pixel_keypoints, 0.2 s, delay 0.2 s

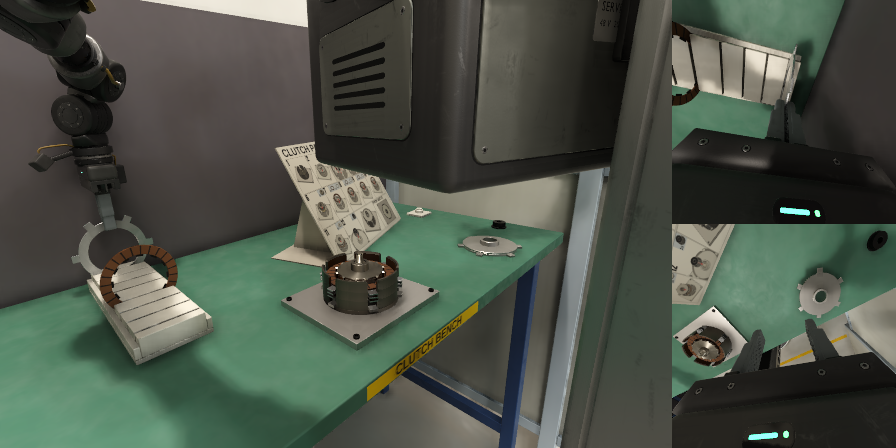R 260 -163 798, 4 96 29, 90 -16 40, 58. L -459 -2 726, 4 96 29, -68 -18 71, 2. Base. Camera 328, -4 -96 -29

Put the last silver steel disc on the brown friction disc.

R618304500 L256358472272451467275451473 B500500500
